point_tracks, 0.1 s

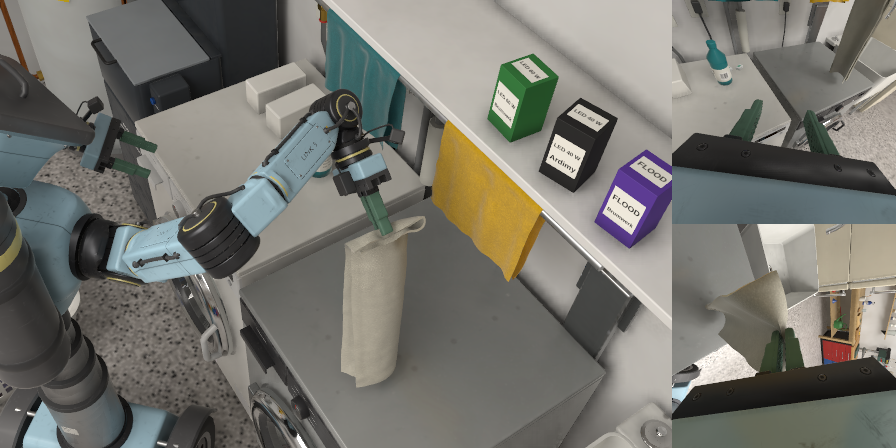R 80 6 1280, 39 91 11, 38 -5 -92, 6. L -390 -133 1556, 88 32 35, -6 81 -58, 58. Camera 1422, 3 -64 -77
0: (354.8, 161.3, 1.267)
1: (378.7, 226.9, 1.292)
2: (385.5, 226.1, 1.268)
10: (88.5, 137.7, 1.514)
11: (142.2, 173.4, 1.533)
12: (150.2, 144.6, 1.579)

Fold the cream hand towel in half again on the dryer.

0: (340.4, 147.5, 1.272)
1: (359.6, 212.2, 1.312)
2: (366.4, 213.2, 1.290)
10: (88.5, 137.6, 1.514)
11: (142.2, 173.3, 1.533)
12: (150.2, 144.5, 1.579)
